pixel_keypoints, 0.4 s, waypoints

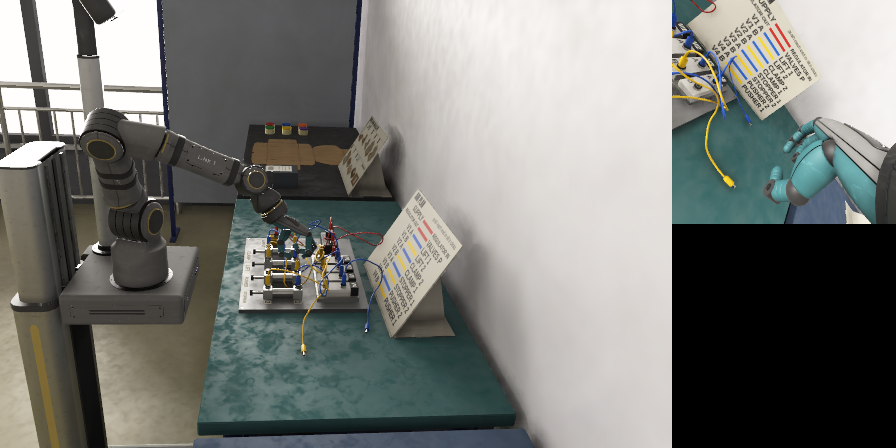R -94 84 1337, -5 97 25, 99 1 12, 13, tips 14 21 90, 15 58 92, 5 37 63. Base. Camera 832, 6 -92 -39

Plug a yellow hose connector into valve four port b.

R467571549458644521475644521t500500500i500501500m500500500 B500500500
